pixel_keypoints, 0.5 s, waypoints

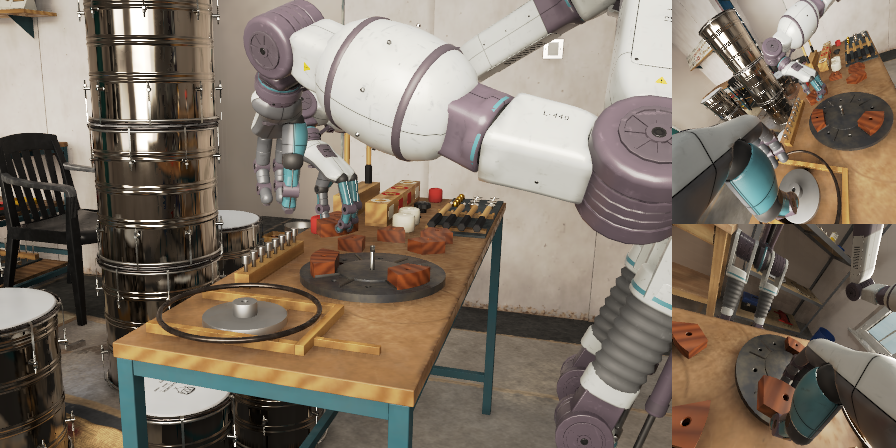R -2 -8 1375, -1 97 23, 63 18 -75, 46, tips 21 26 153, 29 92 154, 6 92 154. L -81 -42 987, 0 97 22, 33 21 -92, 50, tips 21 -23 153, 29 -93 154, 6 -93 154. Camera 390, 1 -98 -22

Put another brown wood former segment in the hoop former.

R521423390519513393522522389t502522495i500484497m500493498 L444336500452463498439450502t500500500i500501500m500500500
